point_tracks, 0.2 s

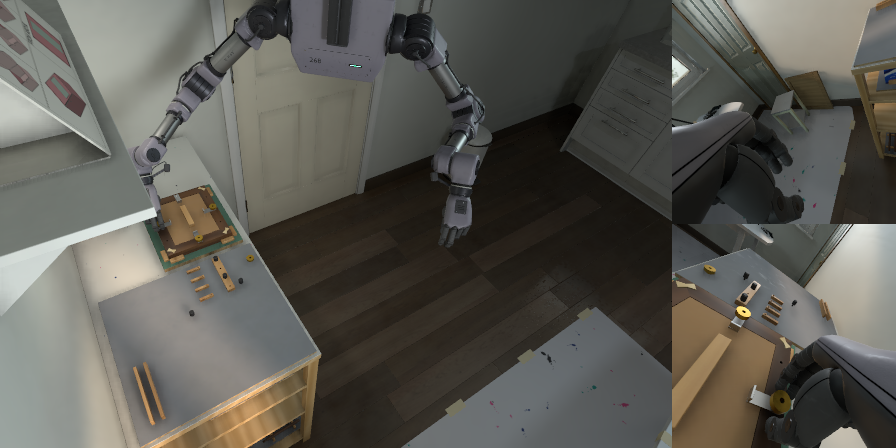R -597 -6 1414, -7 69 72, 35 70 -63, 29, tips 15 25 124, 22 69 125, 5 68 125, -11 40 66, -27 38 59. L 328 37 1281, -9 68 73, 14 -72 68, 34, tips 15 -23 124, 23 -71 125, 5 -71 125, -11 -40 66, -27 -38 60. Base. Camera 1142, 8 -67 -73
0: (149.4, 195.0, 1.328)
1: (157.6, 216.3, 1.429)
2: (158.8, 226.3, 1.399)
3: (0.015, 0.025, 0.124)
4: (0.022, 0.069, 0.125)
5: (0.005, 0.068, 0.125)
6: (-0.011, 0.040, 0.066)
7: (-0.027, 0.038, 0.059)
10: (453.8, 207.4, 1.194)
11: (442.0, 228.6, 1.300)
12: (442.6, 241.6, 1.263)
13: (0.015, -0.023, 0.124)
14: (0.023, -0.071, 0.125)
15: (0.005, -0.071, 0.125)
16: (-0.011, -0.040, 0.066)
17: (-0.027, -0.038, 0.060)
base: (0.000, 0.000, 0.000)

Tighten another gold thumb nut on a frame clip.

0: (148.4, 195.1, 1.324)
1: (155.1, 218.1, 1.421)
2: (160.6, 224.9, 1.400)
3: (0.015, 0.028, 0.124)
4: (0.022, 0.067, 0.125)
5: (0.005, 0.063, 0.125)
6: (-0.012, 0.040, 0.065)
10: (453.9, 207.4, 1.193)
11: (442.1, 228.7, 1.299)
12: (442.7, 241.7, 1.262)
15: (0.005, -0.071, 0.124)
17: (-0.027, -0.038, 0.059)
